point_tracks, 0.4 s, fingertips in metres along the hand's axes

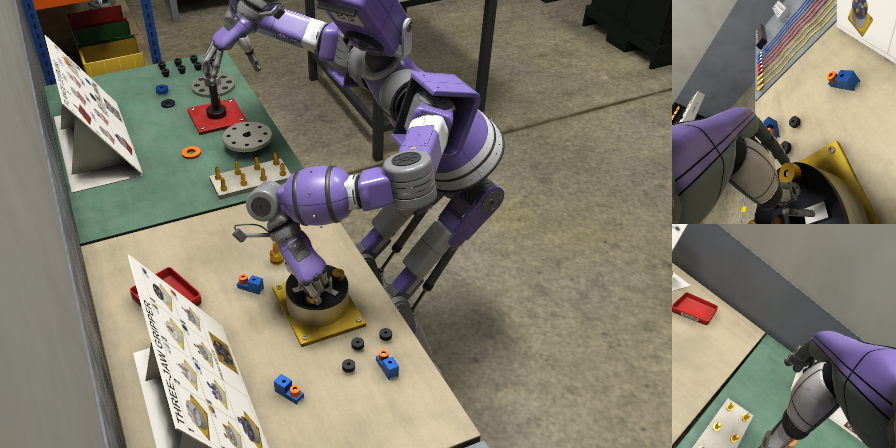R -247 -367 1834, 2 77 64, -90 29 -32, 96, tips 15 -12 123, 21 106 124, 4 106 125, -13 107 122. L -49 145 1580, 23 66 72, -55 -52 65, 13, tips 16 -28 124, 17 -66 126, 6 -45 63, -10 -43 56. Base. Camera 1211, -2 -77 -64
0: (227.7, 25.3, 1.757)
1: (255.7, 66.2, 1.852)
2: (210.5, 77.1, 1.816)
3 thumb: (0.015, -0.012, 0.123)
4 index: (0.021, 0.106, 0.124)
5 middle: (0.004, 0.106, 0.125)
6 ring: (-0.013, 0.107, 0.122)
10: (296.3, 256.5, 1.494)
11: (307.3, 287.9, 1.590)
12: (315.7, 297.2, 1.569)
13 thumb: (0.016, -0.028, 0.124)
14 index: (0.017, -0.066, 0.126)
15 middle: (0.006, -0.045, 0.063)
16 ring: (-0.010, -0.043, 0.056)
base: (0.000, 0.000, 0.000)

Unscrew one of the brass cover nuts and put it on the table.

0: (227.7, 25.2, 1.757)
1: (255.8, 66.2, 1.852)
2: (210.5, 77.0, 1.816)
10: (294.1, 249.4, 1.504)
11: (311.7, 284.2, 1.593)
12: (311.1, 297.8, 1.562)
13 thumb: (0.015, -0.022, 0.124)
14 index: (0.017, -0.072, 0.125)
15 middle: (0.006, -0.044, 0.067)
16 ring: (-0.010, -0.042, 0.059)
